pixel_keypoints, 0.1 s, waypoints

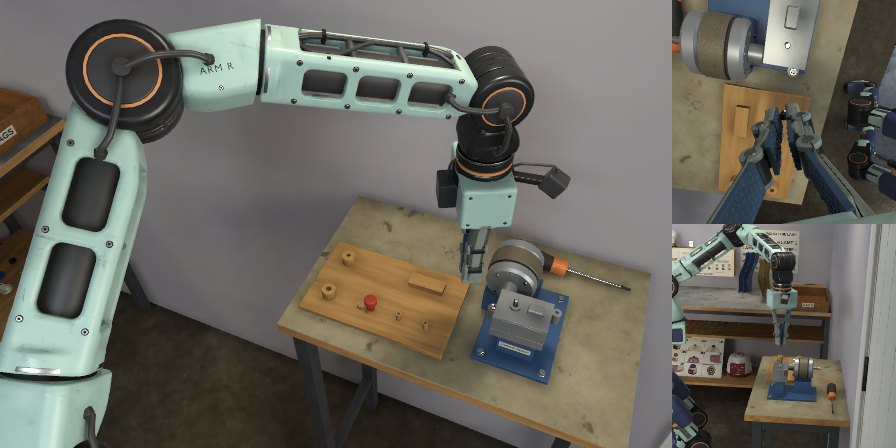R 184 58 782, 9 70 71, -1 71 -70, 7. Base. Camera 773, -8 -70 -71

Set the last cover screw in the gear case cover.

R668475486655560485658578491 B500500500
